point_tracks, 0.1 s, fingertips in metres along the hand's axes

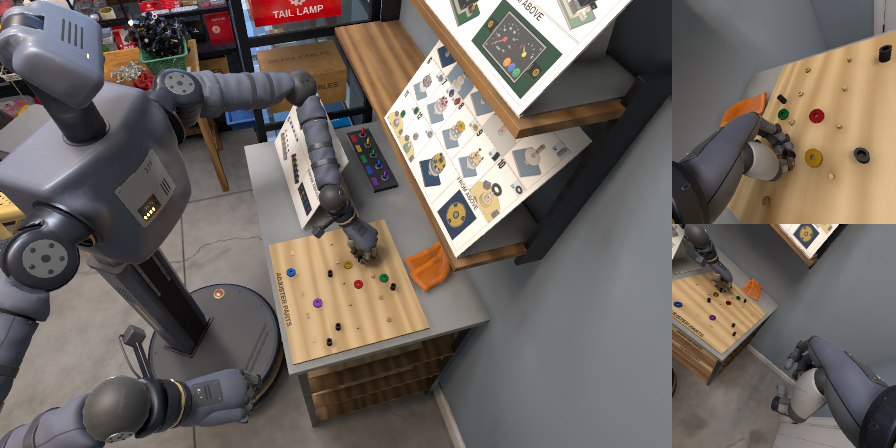R -173 294 689, 1 58 81, 93 -31 21, 11, tips 17 28 107, 17 66 108, 6 43 74, -10 40 66, -21 39 60. L 72 98 1226, 1 59 81, -85 -43 32, 8, tips 15 -35 125, 24 -59 125, 7 -58 125, -10 -40 66, -21 -39 59. Base. Camera 1082, -1 -58 -81
0: (214.0, 379.0, 0.592)
1: (222.6, 402.4, 0.686)
2: (240.9, 394.9, 0.693)
3 thumb: (0.017, 0.028, 0.107)
4 index: (0.017, 0.066, 0.108)
5 middle: (0.006, 0.043, 0.074)
6 ring: (-0.010, 0.040, 0.066)
7 little: (-0.021, 0.039, 0.060)
10: (361.0, 232.9, 1.129)
11: (355.1, 253.6, 1.231)
12: (363.3, 257.9, 1.222)
13 thumb: (0.015, -0.035, 0.125)
14 index: (0.024, -0.059, 0.125)
15 middle: (0.007, -0.058, 0.125)
16 ring: (-0.010, -0.040, 0.066)
17 little: (-0.021, -0.039, 0.059)
base: (0.000, 0.000, 0.000)

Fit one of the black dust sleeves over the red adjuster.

0: (214.0, 379.1, 0.592)
1: (222.5, 402.5, 0.686)
2: (241.0, 395.0, 0.693)
5 middle: (0.006, 0.043, 0.073)
7 little: (-0.021, 0.039, 0.059)
10: (360.9, 232.9, 1.129)
11: (356.2, 254.2, 1.229)
12: (362.0, 257.2, 1.223)
13 thumb: (0.015, -0.040, 0.123)
14 index: (0.023, -0.059, 0.124)
15 middle: (0.007, -0.056, 0.124)
16 ring: (-0.010, -0.041, 0.065)
